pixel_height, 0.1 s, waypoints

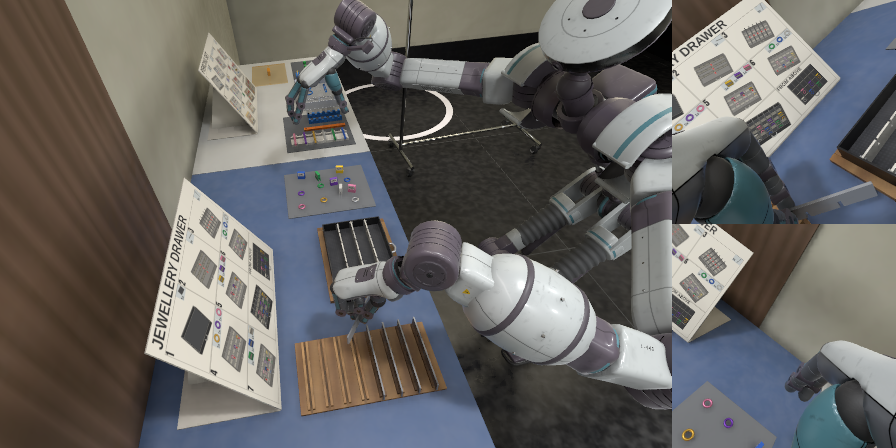R -72 508 1015, 0 100 0, -96 0 -28, 119, tips 21 -14 152, 30 130 154, 6 130 155. L 9 665 449, -3 100 -1, 98 3 -22, 0, tips 21 -48 153, 25 -66 155, 9 -55 80. Base. Camera 742, -4 68 73, 100 5 0

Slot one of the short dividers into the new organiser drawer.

R319112234t500500500i500500500 L357307079501511500500t501490497i502511496m500500500 B501500500
